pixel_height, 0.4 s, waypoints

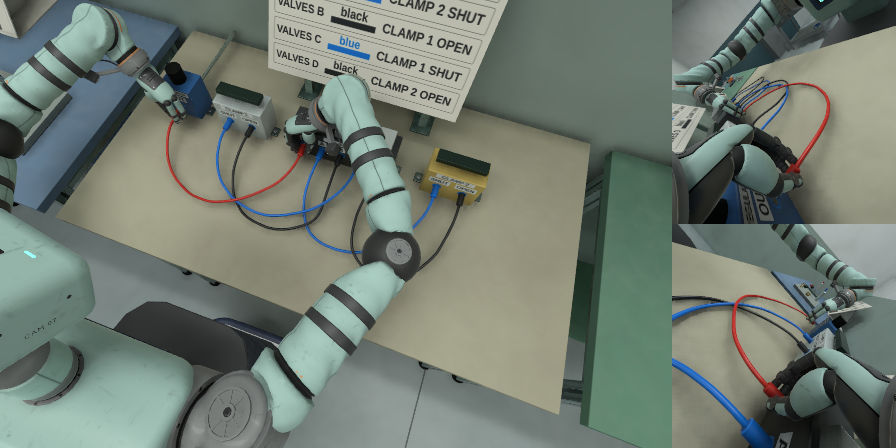R -78 642 439, -1 100 -1, -95 0 31, 9, tips 13 27 105, 21 50 106, 5 50 106. L -382 642 530, 0 100 0, -85 0 52, 8, tips 14 -27 105, 21 -48 106, 6 -47 106. Base. Camera 687, 0 93 37, 100 0 0

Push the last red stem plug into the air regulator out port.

R301147045501502500491t498509498i499493498m500496498 L175113044500499500492t499491498i498506498m499506497 B501500500
